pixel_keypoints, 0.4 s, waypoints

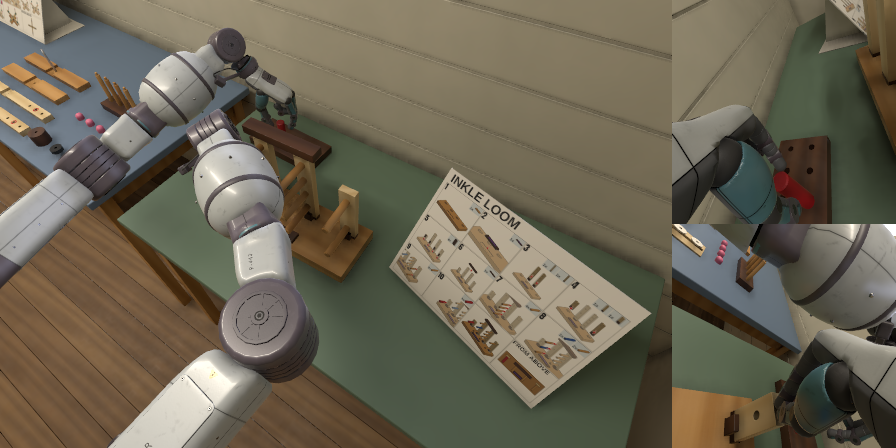R -272 -189 1023, 22 32 92, -47 -79 38, 0, tips 17 52 152, 25 64 155, 9 56 78. L -166 -301 1140, 2 60 80, -99 -8 8, 24, tips 21 -27 153, 22 -89 155, 8 -54 93. Base. Camera 1637, -3 -59 -81

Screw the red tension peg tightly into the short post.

R380364520403405518400397518t507525490i505472487m500500500 L438297501438349501449350501t500495500i501506500m500500500 B500500500
